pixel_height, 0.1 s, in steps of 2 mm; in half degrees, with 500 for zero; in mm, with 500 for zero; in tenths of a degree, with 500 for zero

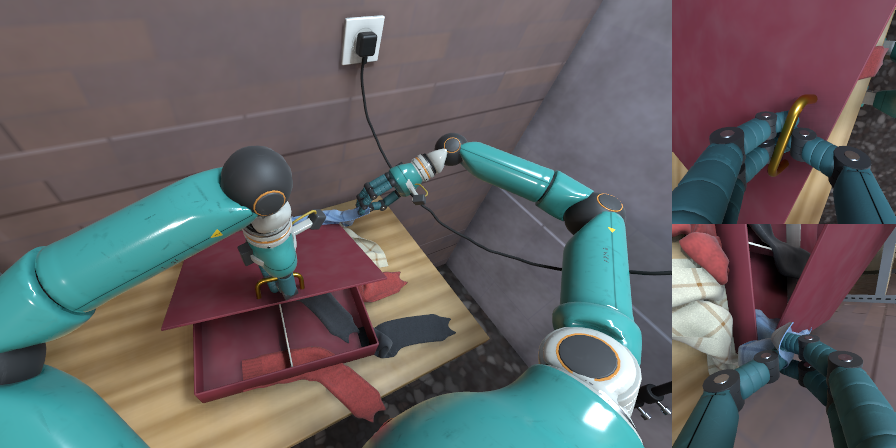R 110 553 537, -77 57 -27, -54 -82 -18, 0, tips 0 -2 145, 12 3 147, -12 1 144. L -52 466 274, 4 100 9, 54 5 -84, 0, tips 0 2 142, 12 4 143, -12 3 144. Base. Camera 1447, 6 75 65, 100 -8 0

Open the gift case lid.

R362206447500500500500t500532476i500471482m500478487 L279281490500496500501t500476482i500519488m500519488 B500500500
